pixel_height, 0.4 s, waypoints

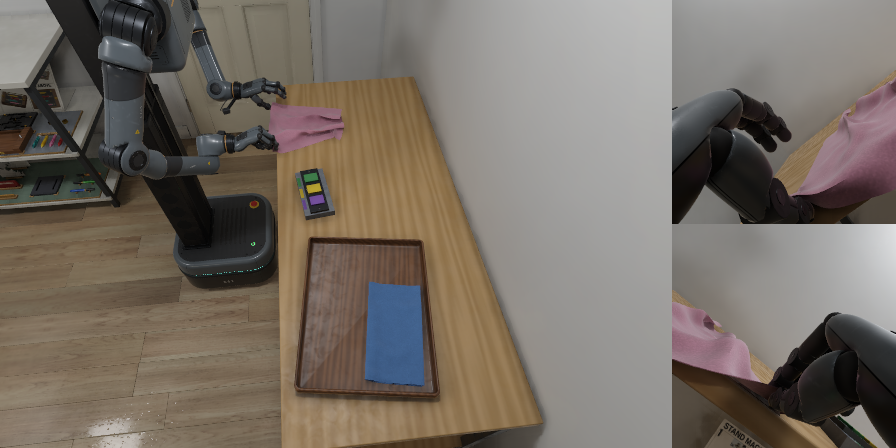R -224 932 1014, 76 64 8, 63 -76 14, 0, tips 16 40 124, 24 50 125, 6 46 124, -14 43 56. L -234 917 1245, 76 64 8, -65 76 1, 62, tips 17 -7 124, 27 -86 125, 6 -86 125, -13 -40 67. Base. Camera 953, -1 81 59, 100 1 0

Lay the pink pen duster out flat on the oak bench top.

R274144022500499501500t505531485i498481491m500488492r500500500 L274102030500500500489t500494500i500506500m500506500r500501500
